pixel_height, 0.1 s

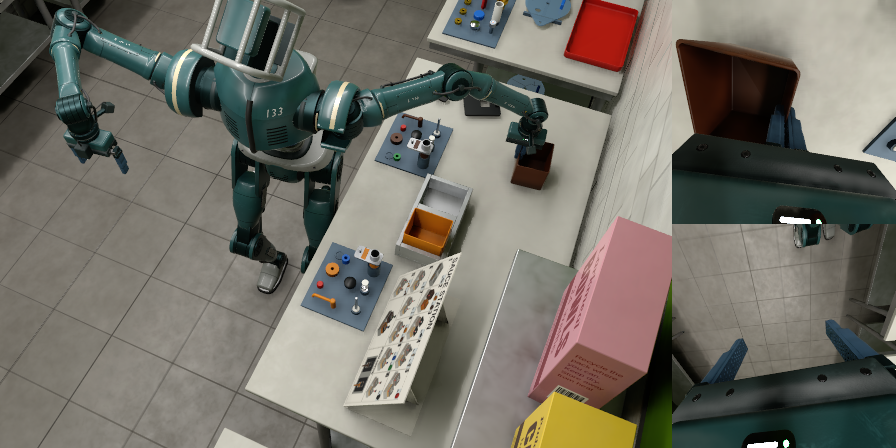R -625 1295 963, 0 100 0, 96 0 -29, 110. L 557 1601 1207, 0 100 1, -95 0 31, 3. Base. Camera 1679, -1 86 51, 100 2 0

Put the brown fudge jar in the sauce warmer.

R103162384 L518153081500500500498
